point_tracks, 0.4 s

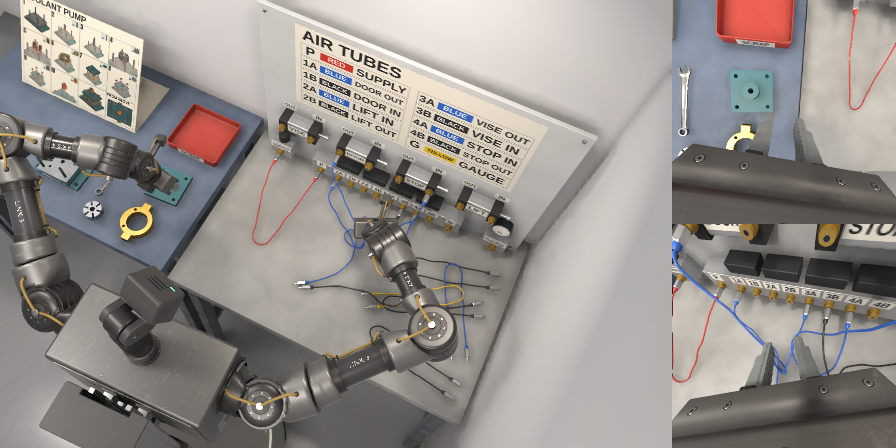R 98 -10 1730, -4 -22 98, 100 1 4, 28. L -442 -109 1694, 15 16 97, 82 53 -22, 28. Base. Camera 1692, 5 -44 -90
0: (375.5, 229.5, 1.613)
1: (362.2, 219.4, 1.729)
2: (379.9, 219.6, 1.731)
10: (148.9, 171.4, 1.577)
11: (175.6, 186.9, 1.689)
12: (161.9, 177.5, 1.699)
base: (0.000, 0.000, 0.000)

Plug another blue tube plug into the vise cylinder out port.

0: (373.9, 242.8, 1.623)
1: (348.9, 238.5, 1.729)
2: (364.3, 231.0, 1.741)
10: (148.9, 171.3, 1.577)
11: (175.6, 186.8, 1.689)
12: (161.9, 177.4, 1.700)
